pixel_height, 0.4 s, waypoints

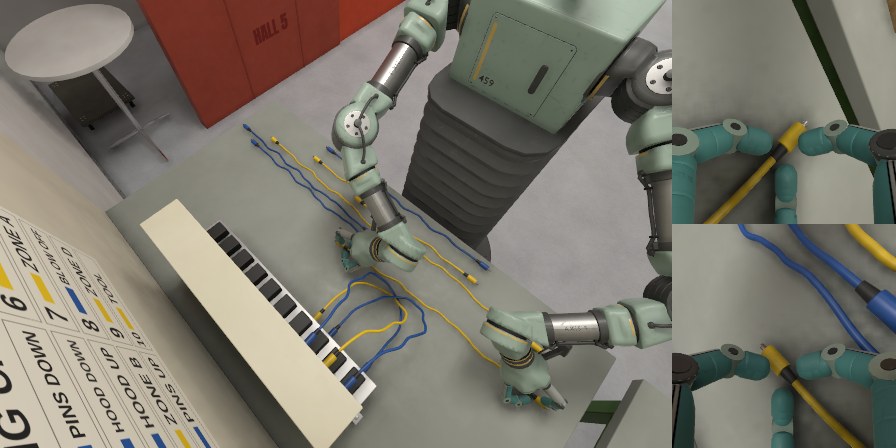R -2 828 377, -54 75 39, 60 67 -44, 24, tips 0 -21 132, 18 9 132, -17 9 132. L 414 829 7, 47 74 -48, 52 -67 -53, 24, tips 0 21 133, 18 -8 132, -18 -8 132. Base. Camera 839, -3 88 48, 100 3 0

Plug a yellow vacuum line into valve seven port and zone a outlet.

R344246005500500500490t500506500i496499500m504499500 L534396004500500500490t500494500i495501501m505501501 B500500500
